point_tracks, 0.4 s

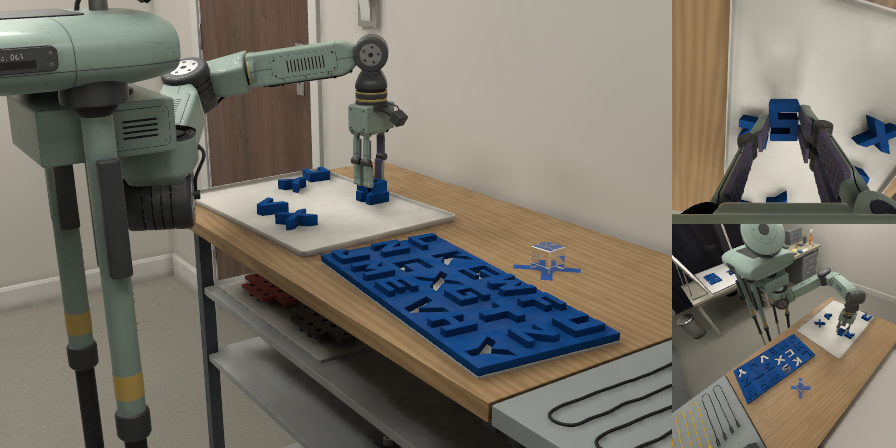R 72 -100 1768, 2 95 31, -69 23 -68, 35. Base. Camera 517, -2 -95 -30
0: (370.4, 115.6, 1.731)
1: (379.6, 171.4, 1.787)
2: (361.5, 176.7, 1.750)
base: (0.000, 0.000, 0.000)

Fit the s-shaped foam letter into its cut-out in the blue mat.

0: (394.6, 125.4, 1.630)
1: (399.8, 183.9, 1.689)
2: (389.4, 190.7, 1.643)
